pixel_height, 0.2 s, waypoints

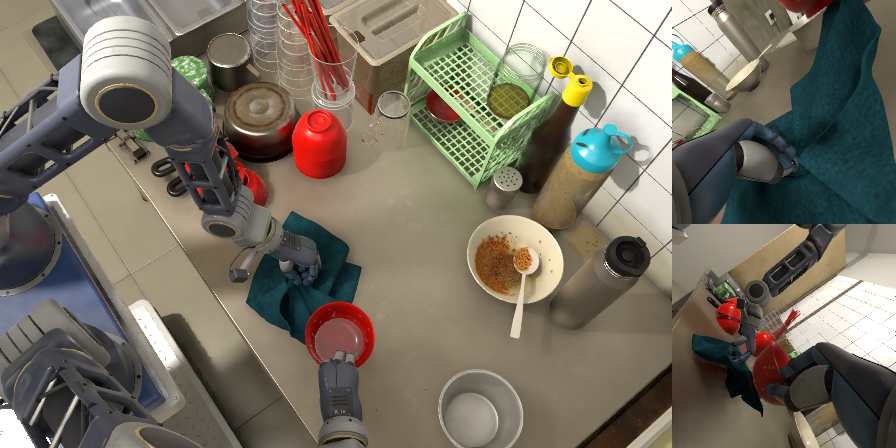R 3 935 222, 4 83 55, -8 -55 83, 0, tips 14 31 104, 17 41 105, 3 39 104, -10 40 102. L -57 1074 416, 2 98 -21, -100 1 -6, 0, tips 15 -35 104, 18 -48 105, 4 -46 105, -10 -40 101. Camera 1090, 1 90 44, 100 -1 0

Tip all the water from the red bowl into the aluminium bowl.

R334371155501483496500t498523490i498483490m501495497r501494497 L299277014500500500503t497504501i500500500m500499499r500497501
